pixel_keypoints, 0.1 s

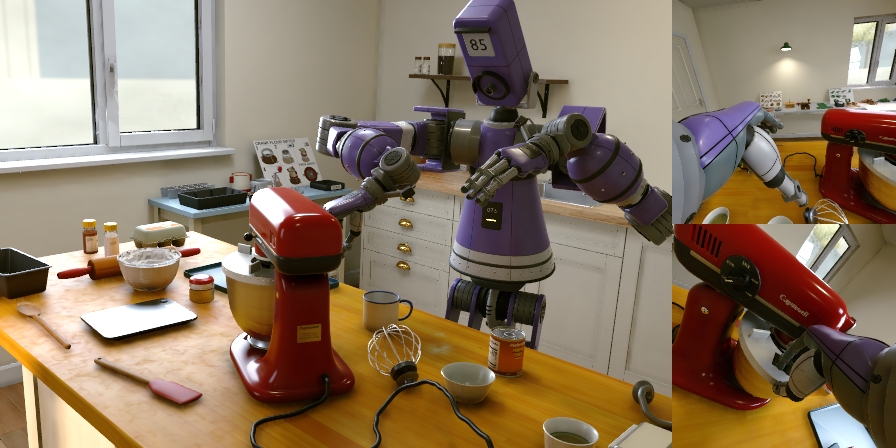R -4 56 1398, -23 96 18, -94 -17 -28, 16, tips 15 31 124, 24 62 125, 6 62 126, -10 43 56. L 253 -52 1204, -65 74 17, 41 15 90, 96, tips 15 12 123, 21 -105 125, 4 -106 126, -12 -107 122. Base. Camera 587, 3 -97 -23

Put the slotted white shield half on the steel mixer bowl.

R507458499499542497490539500t502519494i498490496m499491496r500500500 L685381500t500501500i500499499m500500500r499500500 B500500500
